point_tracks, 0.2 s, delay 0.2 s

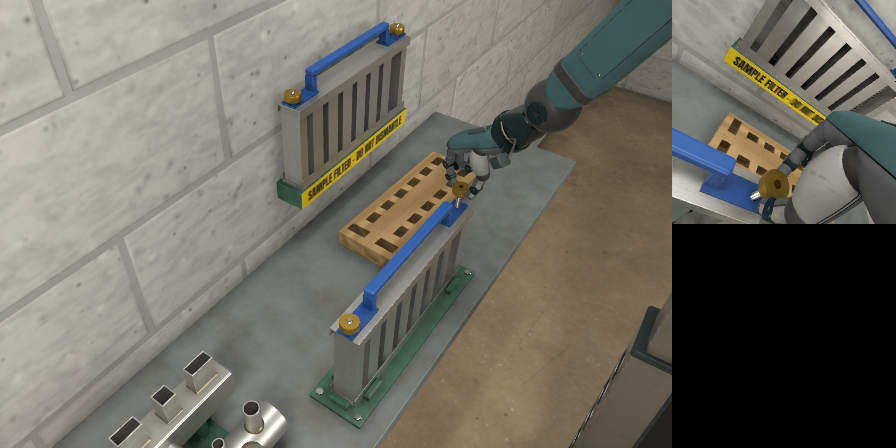R 218 -65 993, 0 74 67, -62 -53 58, 12, tips 15 28 124, 15 65 125, 6 44 63. Base. Camera 844, 0 -74 -67
0: (472.3, 126.3, 0.913)
1: (468.1, 190.1, 0.984)
2: (454.2, 181.1, 1.003)
3: (0.015, 0.028, 0.124)
4: (0.015, 0.065, 0.125)
5: (0.006, 0.044, 0.063)
base: (0.000, 0.000, 0.000)

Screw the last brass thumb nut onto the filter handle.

0: (471.5, 129.8, 0.917)
1: (464.8, 191.3, 0.992)
2: (456.2, 185.7, 1.004)
3: (0.016, 0.038, 0.121)
4: (0.017, 0.055, 0.122)
